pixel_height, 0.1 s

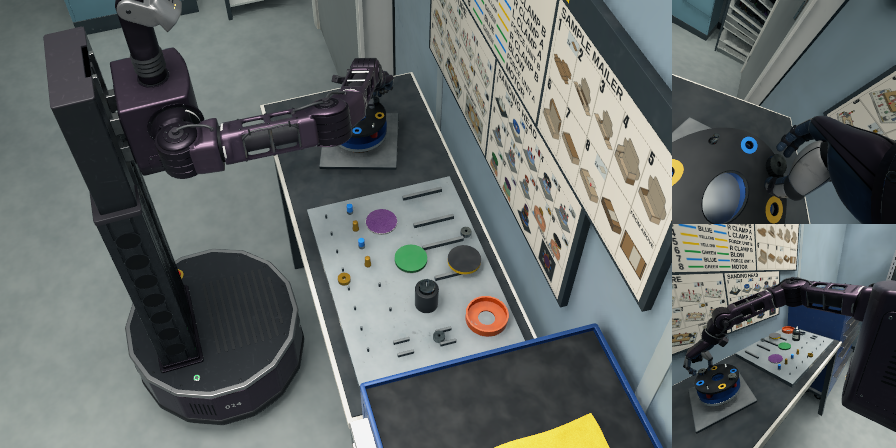R 3 1456 1567, 0 100 0, 31 0 95, 34, tips 13 16 104, 20 63 105, 6 63 105, -8 34 56, -18 32 50. Base. Camera 1577, -5 78 62, 100 7 0

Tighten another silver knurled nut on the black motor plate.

R374098121500500500501t500500500i500500500m500500500r500500499l500500500
